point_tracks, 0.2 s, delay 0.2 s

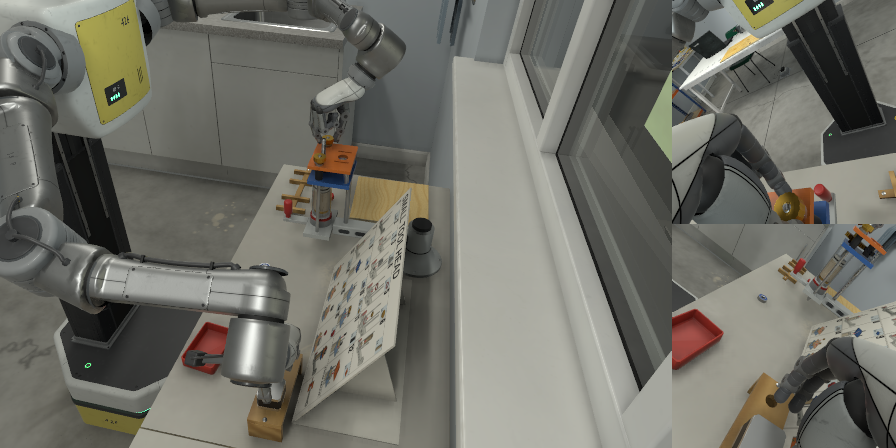R -108 252 800, -6 79 61, 18 -59 79, 58, tips 13 14 134, 26 87 136, 7 88 136, -11 43 71. L -19 -203 1123, -5 79 62, 96 -14 26, 11, tips 15 -31 134, 16 -69 135, 7 -48 71, -11 -45 62. Base. Camera 816, 5 -79 -61
0: (268.7, 327.2, 0.727)
1: (263.2, 395.0, 0.770)
2: (276.4, 355.9, 0.831)
3: (0.013, 0.014, 0.134)
4: (0.026, 0.087, 0.136)
5: (0.007, 0.088, 0.136)
6: (-0.011, 0.043, 0.071)
10: (329.0, 86.8, 1.049)
11: (333.0, 135.6, 1.127)
12: (320.3, 136.7, 1.119)
13: (0.015, -0.031, 0.134)
14: (0.016, -0.069, 0.135)
15: (0.007, -0.048, 0.071)
16: (-0.011, -0.045, 0.062)
base: (0.000, 0.000, 0.000)

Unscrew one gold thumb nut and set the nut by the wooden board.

0: (268.7, 326.6, 0.727)
1: (263.2, 394.5, 0.770)
2: (276.4, 355.3, 0.831)
5: (0.007, 0.087, 0.136)
6: (-0.011, 0.044, 0.070)
10: (328.9, 86.4, 1.050)
11: (328.7, 134.0, 1.131)
12: (325.0, 137.6, 1.117)
13: (0.016, -0.046, 0.130)
14: (0.019, -0.054, 0.131)
15: (0.007, -0.049, 0.068)
16: (-0.011, -0.047, 0.060)
